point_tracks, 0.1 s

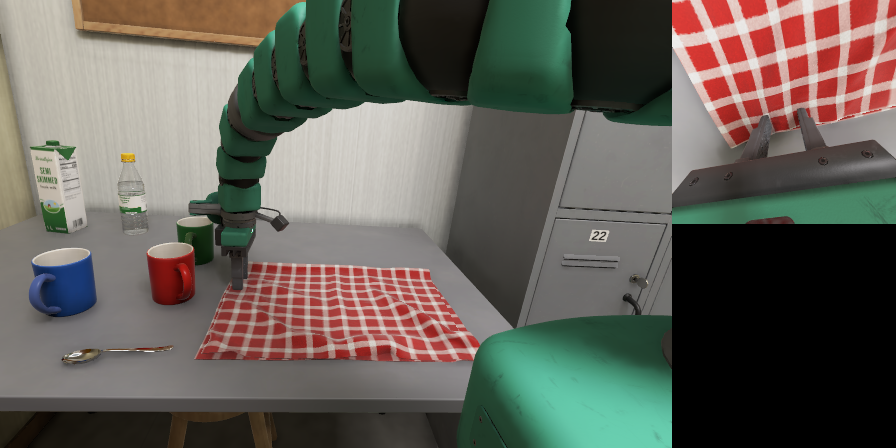R -200 114 727, -7 95 31, 6 31 -95, 37. Camera 362, 8 -95 -31
0: (238.6, 222.9, 0.691)
1: (241.9, 271.3, 0.755)
2: (236.3, 284.0, 0.700)

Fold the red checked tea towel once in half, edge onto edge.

0: (241.1, 212.4, 0.679)
1: (244.2, 261.9, 0.746)
2: (238.8, 275.2, 0.686)
